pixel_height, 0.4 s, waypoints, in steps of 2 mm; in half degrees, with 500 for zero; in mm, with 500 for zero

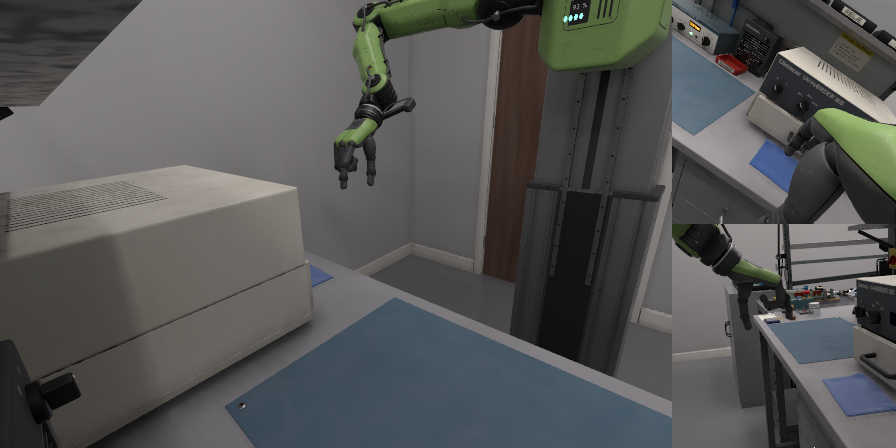R 36 152 721, -4 99 -14, -68 -13 -73, 51, tips 15 1 124, 15 91 125, 6 44 74, -10 40 66. Camera 1182, -2 32 95, 100 7 0

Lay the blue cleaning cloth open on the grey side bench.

R343189509476503524481t500515500i500486500m501500500r500501500
